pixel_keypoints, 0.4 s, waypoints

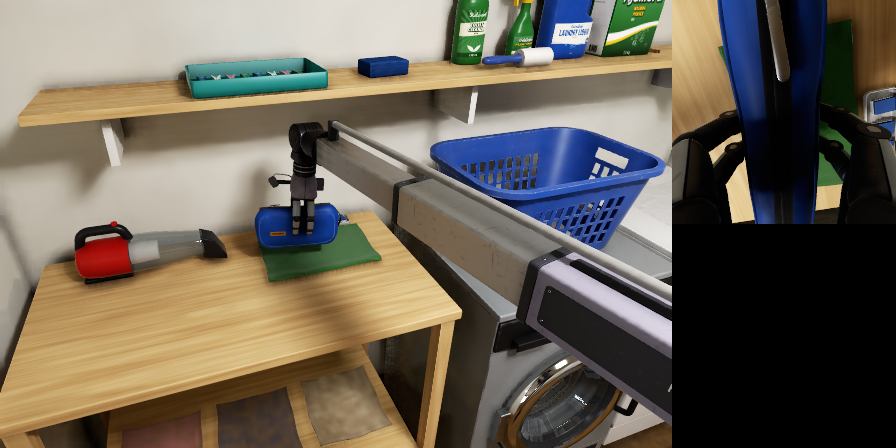R -95 0 1251, -9 87 48, -14 -49 86, 57, tips 18 -38 147, 18 34 147, -18 35 147, -18 -35 146. Camera 734, 0 -87 -49

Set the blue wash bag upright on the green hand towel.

R487428529488495533480480519t500516497i499471491m499471492r499533490
